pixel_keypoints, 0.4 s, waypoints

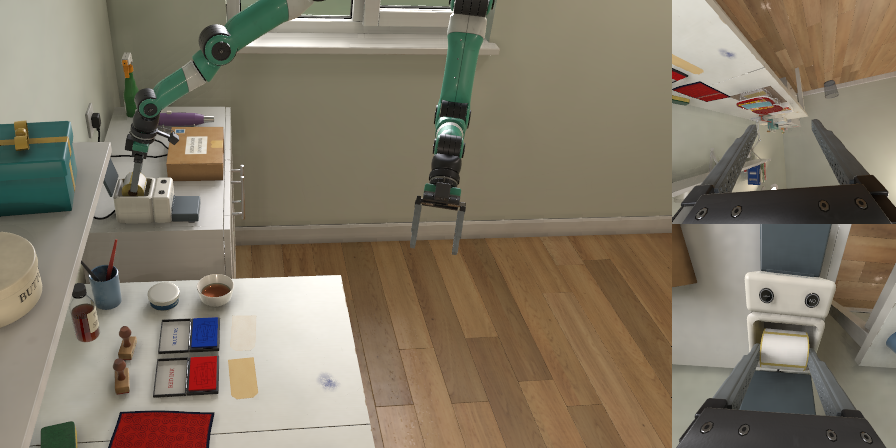R -560 -122 1931, -29 79 54, 10 58 -81, 64. L 215 47 1509, -19 91 -36, 98 16 -12, 80. Base. Camera 1169, 6 -81 -58

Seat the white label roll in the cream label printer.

R306382502302426500299447504 L604461502 B500500500
